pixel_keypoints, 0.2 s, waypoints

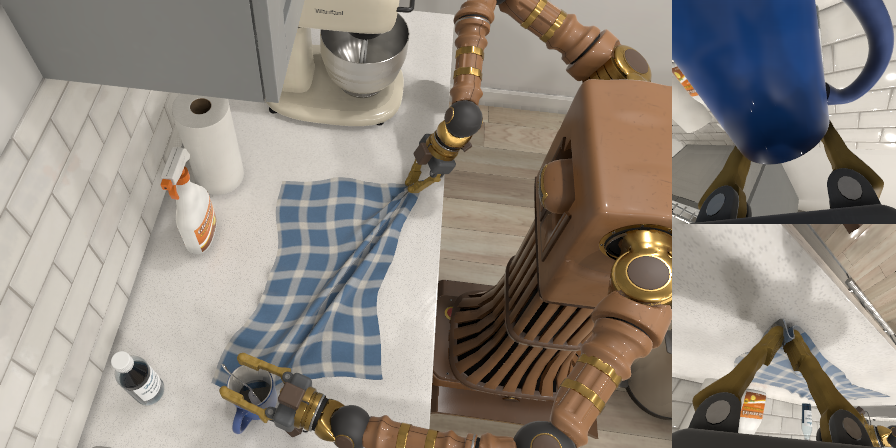R 173 -88 1325, -37 56 74, 28 83 -49, 2. L -167 261 1019, -92 -35 19, -40 78 -49, 46. Camera 1118, 0 -51 -86

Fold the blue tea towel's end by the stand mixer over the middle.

R604383504576428505580444503 L465772510394755514411707511
